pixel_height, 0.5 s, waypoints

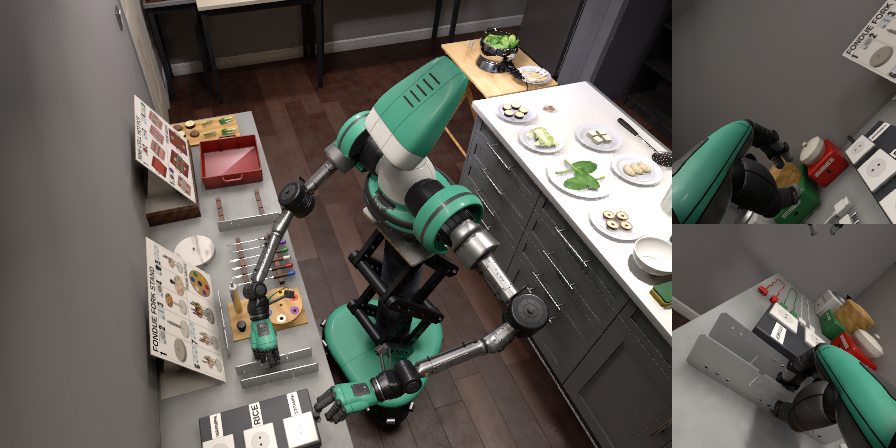R -191 1395 708, 7 97 -25, 26 -26 -93, 5, tips 15 37 124, 24 57 125, 6 57 125, -10 40 66, -22 39 59. L -24 1191 456, -57 74 -35, 77 63 8, 26, tips 15 -26 125, 24 -67 126, 6 -67 125, -10 -40 66, -21 -39 59. Base. Camera 1435, 0 74 67, 100 0 0

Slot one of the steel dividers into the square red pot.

R273358041500500500496t501511496i499493498m500493498r500500498l501500499 L325415245500500500499t500500500r500500500l500500500 B500500500
